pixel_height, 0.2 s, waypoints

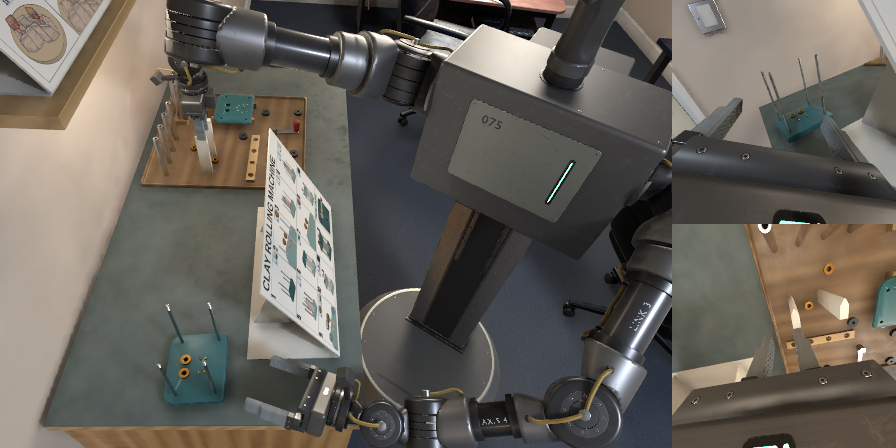R -281 751 905, 0 100 -1, -5 1 100, 28. L -68 799 297, -95 0 30, 26 50 83, 110. Base. Camera 920, 5 77 64, 100 -7 0

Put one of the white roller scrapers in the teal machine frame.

R201128157501502501500 L264381121 B500500499
